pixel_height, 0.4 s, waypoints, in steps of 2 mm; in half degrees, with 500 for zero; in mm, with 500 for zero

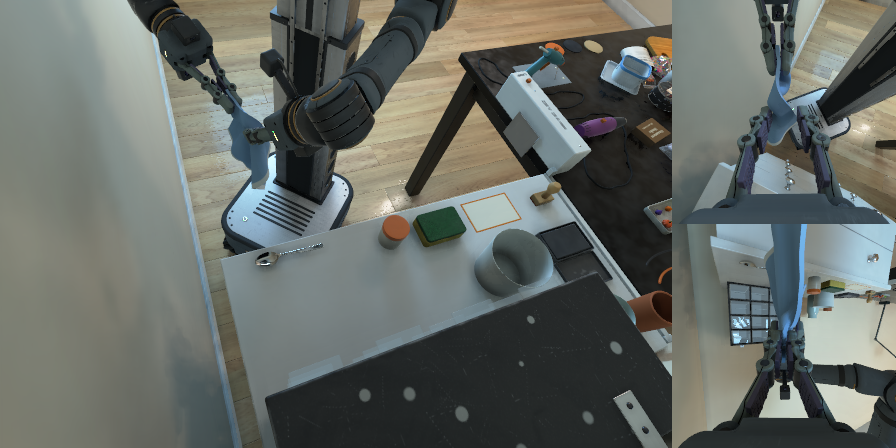R -128 464 486, 67 33 -67, 71 0 71, 5. L -67 470 432, -49 71 50, 71 0 70, 34. Camera 1450, 11 87 47, 99 -13 0

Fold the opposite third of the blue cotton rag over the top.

R229098493501500500496 L264133492499499500501
